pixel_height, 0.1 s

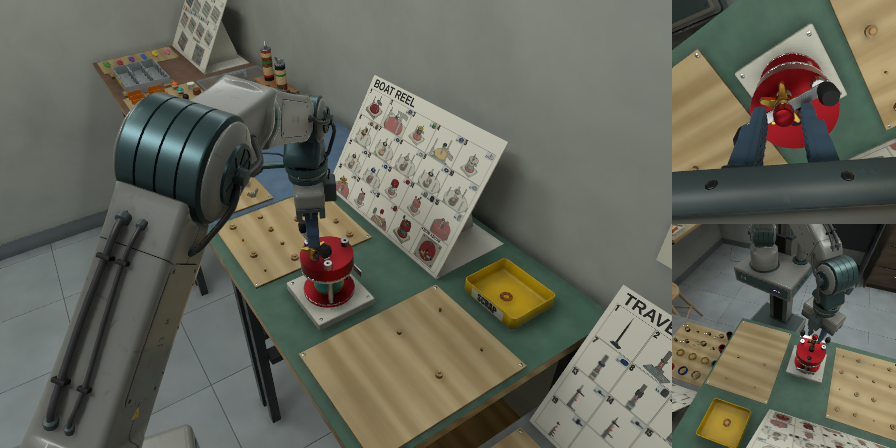R -71 568 715, -1 100 -1, -8 1 100, 29. Camera 731, -3 61 79, 100 5 0

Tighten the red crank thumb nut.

R313234162500500500471
